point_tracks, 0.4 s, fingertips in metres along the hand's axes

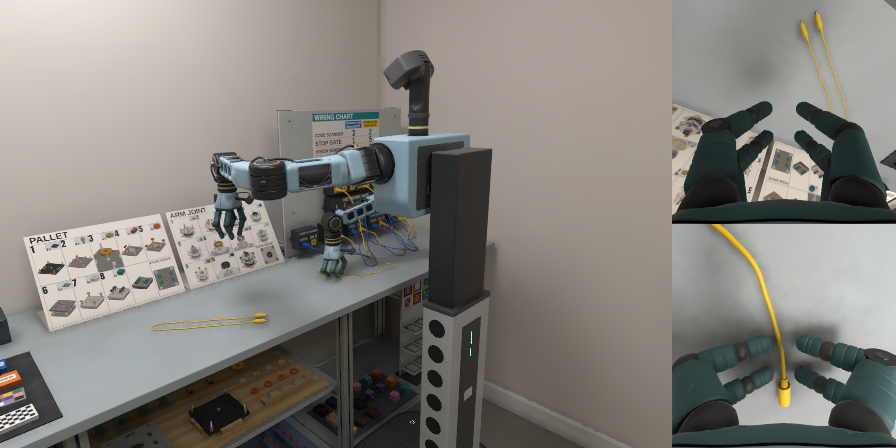R -3 207 1716, 6 97 23, -42 23 -88, 20, tips 19 -18 109, 19 18 109, -19 18 109, -19 -18 109. L -333 28 1411, 1 97 26, -37 24 -90, 24, tips 18 20 131, 19 -20 131, -19 -20 131, -19 20 131. Base. Camera 626, -2 -97 -25
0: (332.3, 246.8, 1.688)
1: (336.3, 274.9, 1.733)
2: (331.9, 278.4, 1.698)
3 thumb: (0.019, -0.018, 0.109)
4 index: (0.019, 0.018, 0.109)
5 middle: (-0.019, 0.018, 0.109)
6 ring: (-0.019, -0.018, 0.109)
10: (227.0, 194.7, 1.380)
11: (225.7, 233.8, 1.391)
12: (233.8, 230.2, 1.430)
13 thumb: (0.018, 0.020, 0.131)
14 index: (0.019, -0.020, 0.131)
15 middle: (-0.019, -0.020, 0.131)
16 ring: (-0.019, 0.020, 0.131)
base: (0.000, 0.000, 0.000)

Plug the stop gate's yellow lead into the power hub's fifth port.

0: (332.3, 246.8, 1.688)
1: (335.5, 275.6, 1.726)
2: (332.7, 277.7, 1.705)
3 thumb: (0.019, -0.010, 0.109)
4 index: (0.019, 0.010, 0.109)
5 middle: (-0.019, 0.010, 0.109)
6 ring: (-0.019, -0.010, 0.109)
10: (226.9, 194.7, 1.380)
11: (225.6, 233.8, 1.390)
12: (233.8, 230.2, 1.431)
13 thumb: (0.019, 0.020, 0.131)
14 index: (0.019, -0.021, 0.131)
15 middle: (-0.019, -0.021, 0.130)
16 ring: (-0.019, 0.021, 0.131)
